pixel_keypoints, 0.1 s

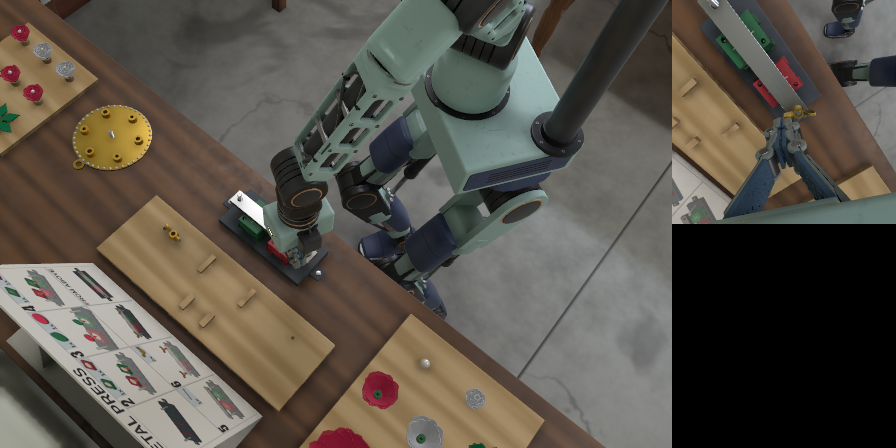R -66 58 1165, -6 43 90, 88 -39 25, 0. Base. Camera 1909, 6 -44 -90

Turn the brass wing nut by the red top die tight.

R458479512452528511462521511 B500500500
